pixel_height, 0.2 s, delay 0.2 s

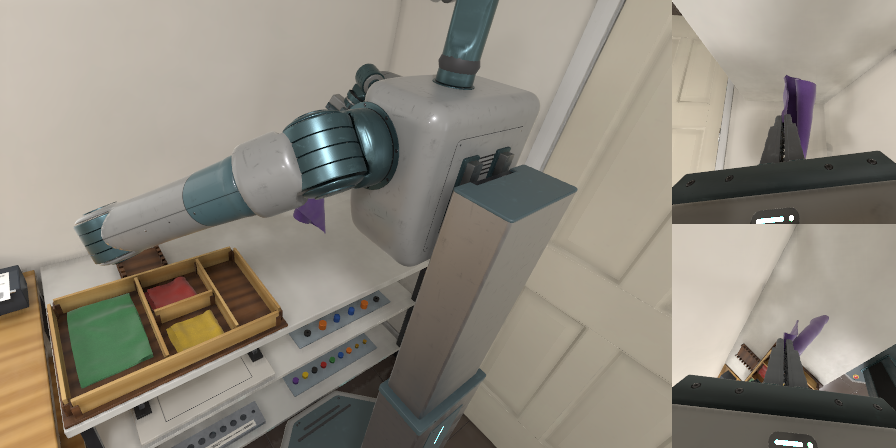R 19 472 1124, -42 90 5, 82 41 -39, 3. L -56 609 1003, 66 52 55, -70 14 70, 3. Base. Camera 855, 7 56 83, 99 -12 0

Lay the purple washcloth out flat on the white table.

R326153360499517484497 L288197252490506518497
